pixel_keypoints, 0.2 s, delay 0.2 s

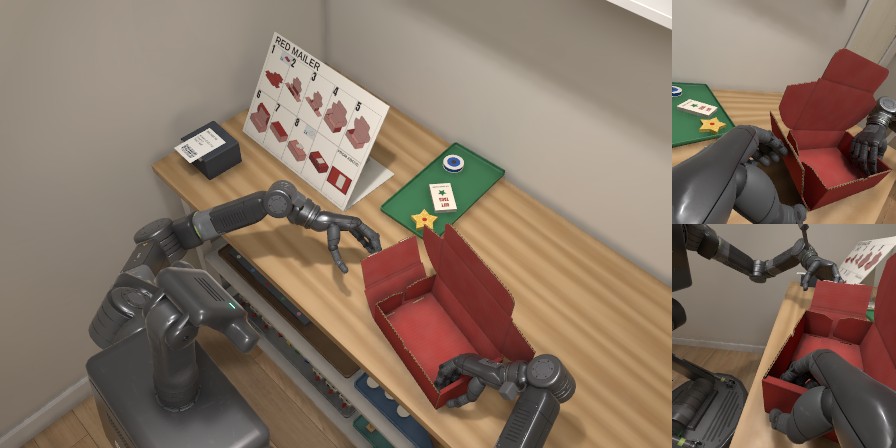R 223 345 1267, -51 71 49, -54 -70 46, 20, tips 15 30 124, 21 64 125, 4 65 125, -12 65 122, -28 67 110. L 53 81 1384, 40 91 -3, -90 39 -21, 64, tips 15 -8 124, 21 -86 125, 4 -86 125, -13 -87 122, -27 -89 109. Base. Camera 2045, -1 -63 -78

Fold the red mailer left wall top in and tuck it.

R646704507615771502600743504t500501500i500500500m500500500r500500500l500501500 L503482493507568498544544492t500500500i500500500m500500500r500500500l500501500 B500500500
